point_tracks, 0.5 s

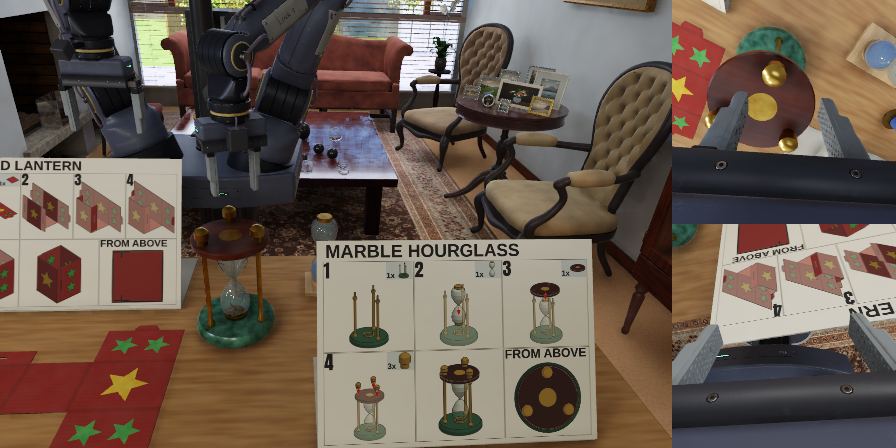R -421 -183 895, -4 89 46, -100 -4 0, 110. L -179 -68 858, -3 89 46, 89 -18 42, 60. Base. Camera 615, 3 -89 -46
0: (94.4, 56.0, 0.840)
1: (142.2, 125.2, 0.896)
2: (71.9, 122.4, 0.895)
10: (229.4, 117.7, 0.802)
11: (255.6, 181.2, 0.875)
12: (211.4, 188.0, 0.841)
base: (0.000, 0.000, 0.000)

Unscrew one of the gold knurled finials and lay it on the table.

0: (94.4, 56.0, 0.839)
1: (142.3, 125.3, 0.895)
2: (71.9, 122.5, 0.895)
10: (225.5, 123.0, 0.812)
11: (250.1, 188.5, 0.871)
12: (210.4, 188.9, 0.864)
